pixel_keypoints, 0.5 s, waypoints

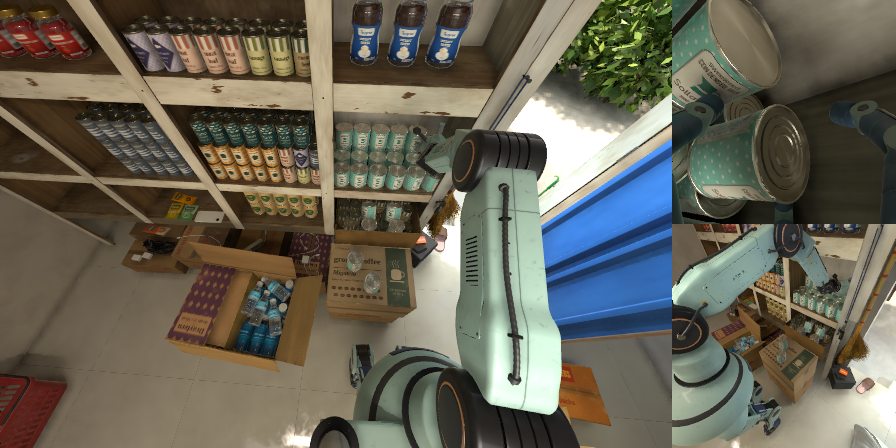R 396 -333 892, 37 -53 76, 86 -11 -50, 102, tips 0 -61 146, 43 24 146, -58 33 146. Base. Camera 1079, 0 -53 -85

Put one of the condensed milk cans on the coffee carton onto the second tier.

R596387500584380497612368503t500506500i505503500m510495500 B500500500
